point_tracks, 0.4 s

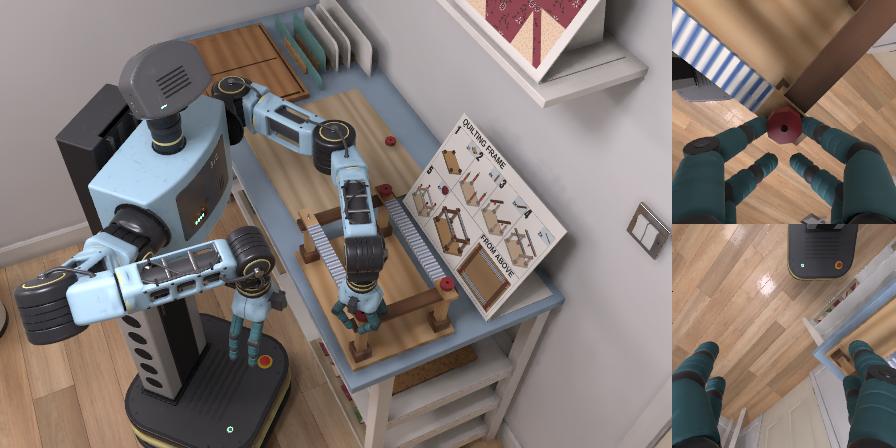R -141 189 1307, -2 64 77, 36 -71 60, 112, tips 19 -66 131, 19 66 131, -19 66 131, -19 -66 131. L 48 198 1474, -1 65 76, 90 33 -27, 26, tips 19 21 131, 19 -21 131, -19 -13 129, -19 13 129. Base. Camera 2259, 1 -65 -76
0: (253.4, 288.6, 1.215)
1: (242.2, 355.8, 1.268)
2: (273.1, 298.4, 1.347)
3: (0.019, -0.066, 0.131)
4: (0.019, 0.066, 0.131)
5: (-0.019, 0.066, 0.131)
6: (-0.019, -0.066, 0.131)
10: (360.4, 285.2, 1.382)
11: (368.3, 323.1, 1.468)
12: (348.1, 314.9, 1.480)
13: (0.019, 0.021, 0.131)
14: (0.019, -0.021, 0.131)
15: (-0.019, -0.013, 0.129)
16: (-0.019, 0.013, 0.129)
base: (0.000, 0.000, 0.000)

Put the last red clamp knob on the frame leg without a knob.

0: (253.3, 288.3, 1.216)
1: (242.1, 355.6, 1.268)
2: (273.0, 298.2, 1.347)
10: (355.0, 279.9, 1.390)
11: (355.0, 320.2, 1.471)
12: (351.0, 307.7, 1.491)
13: (0.019, 0.020, 0.131)
14: (0.019, -0.019, 0.130)
15: (-0.019, -0.015, 0.129)
16: (-0.019, 0.016, 0.130)
